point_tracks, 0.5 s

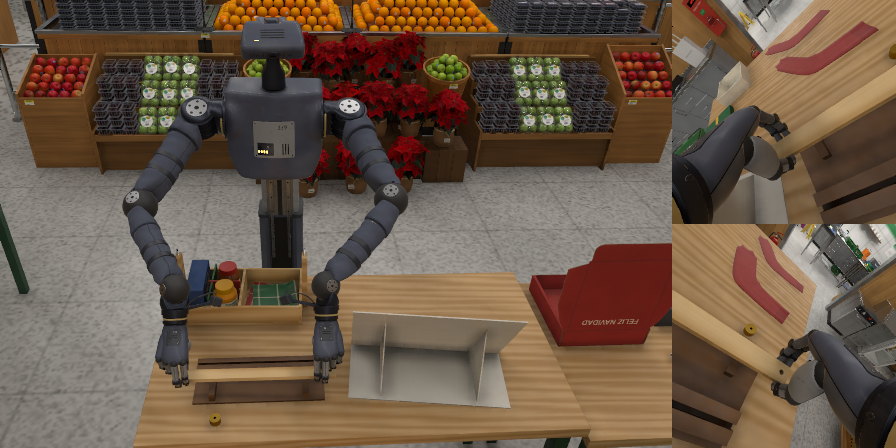R -383 381 1479, -2 83 56, 6 56 -83, 28, tips 15 24 124, 24 66 126, 6 67 125, -10 42 56, -22 42 51. L -38 375 1501, -2 83 56, -6 -56 83, 27, tips 15 -27 124, 24 -69 125, 6 -69 125, -10 -43 56, -22 -42 51. Base. Camera 1231, 2 -83 -56
0: (177.0, 340.1, 1.412)
1: (184.5, 366.9, 1.499)
2: (181.6, 381.5, 1.459)
3: (0.015, 0.024, 0.124)
4: (0.024, 0.066, 0.126)
5: (0.006, 0.067, 0.125)
6: (-0.010, 0.042, 0.056)
7: (-0.022, 0.042, 0.051)
10: (320.3, 335.7, 1.434)
11: (319.6, 362.8, 1.520)
12: (320.3, 376.7, 1.481)
13: (0.015, -0.027, 0.124)
14: (0.024, -0.069, 0.125)
15: (0.006, -0.069, 0.125)
16: (-0.010, -0.043, 0.056)
17: (-0.022, -0.042, 0.051)
base: (0.000, 0.000, 0.000)

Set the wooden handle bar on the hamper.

0: (167.6, 326.4, 1.412)
1: (175.1, 356.3, 1.492)
2: (172.9, 365.8, 1.466)
3: (0.017, 0.046, 0.118)
4: (0.023, 0.053, 0.122)
5: (0.005, 0.057, 0.121)
6: (-0.010, 0.043, 0.056)
7: (-0.021, 0.041, 0.051)
10: (311.4, 323.2, 1.431)
11: (311.3, 353.2, 1.511)
12: (311.5, 362.3, 1.485)
13: (0.019, -0.057, 0.113)
14: (0.022, -0.053, 0.121)
15: (0.006, -0.054, 0.119)
16: (-0.011, -0.042, 0.056)
17: (-0.021, -0.042, 0.050)
